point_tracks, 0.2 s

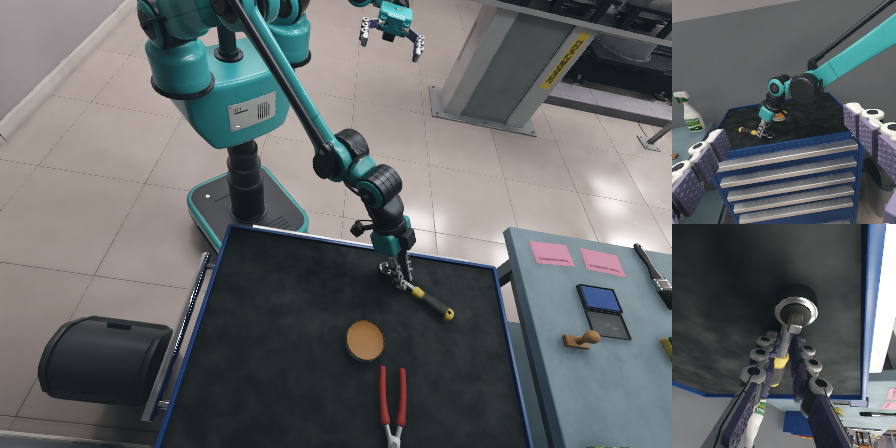R 156 126 760, 29 77 57, 60 -61 52, 15. L 128 -408 767, -15 85 -51, -97 -24 -11, 116. Camera 694, 16 -55 -82
0: (392.2, 238.9, 0.692)
1: (398.3, 282.4, 0.751)
2: (405.7, 272.0, 0.769)
10: (392.7, 22.0, 0.828)
11: (361.7, 40.8, 0.760)
12: (416.7, 57.8, 0.774)

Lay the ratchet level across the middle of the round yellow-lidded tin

0: (392.2, 238.7, 0.692)
1: (399.9, 280.0, 0.755)
2: (404.3, 273.9, 0.766)
10: (392.7, 21.9, 0.828)
11: (361.7, 40.7, 0.760)
12: (416.7, 57.7, 0.774)
